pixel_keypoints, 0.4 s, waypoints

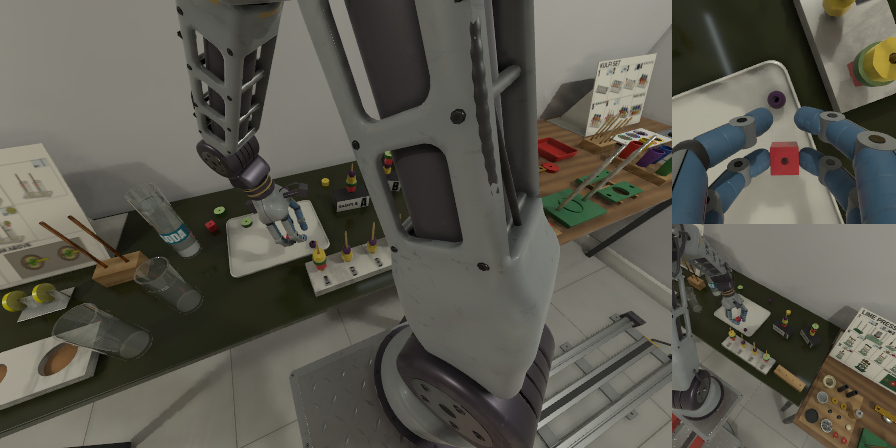R -101 23 572, 34 61 71, 4 75 -66, 15, tips 18 -15 147, 18 16 146, -18 18 148, -18 -18 147. Base. Head -21 48. Camera 519, 0 -66 -75

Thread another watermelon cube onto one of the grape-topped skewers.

R438441448466491446459510435t500500500i500500500m500495498r500505499 B500500500
